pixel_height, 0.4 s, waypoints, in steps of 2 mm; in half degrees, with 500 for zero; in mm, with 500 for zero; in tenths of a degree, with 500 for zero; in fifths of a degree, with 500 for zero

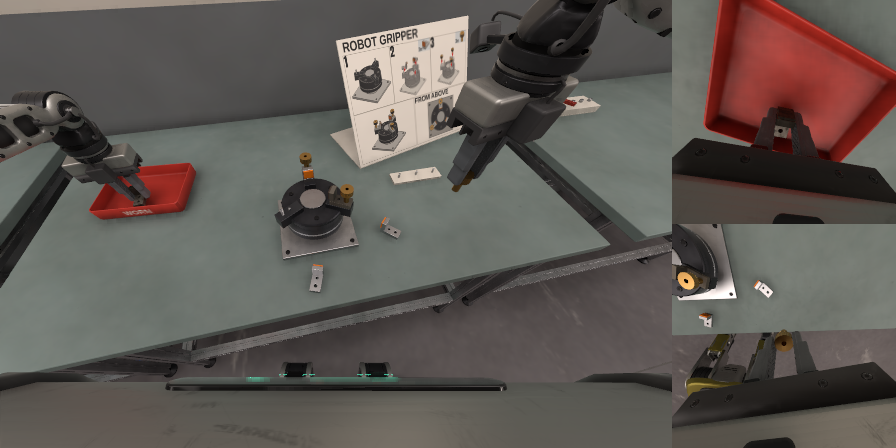R 189 223 248, 0 100 0, 92 0 39, 24. L -494 415 382, 0 100 0, 95 0 31, 21. Base. Head 0 55. Camera 1295, 0 82 57, 100 0 0

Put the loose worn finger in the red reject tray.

R465171536500500500494 L139195437500500500479 B500500500 E500497
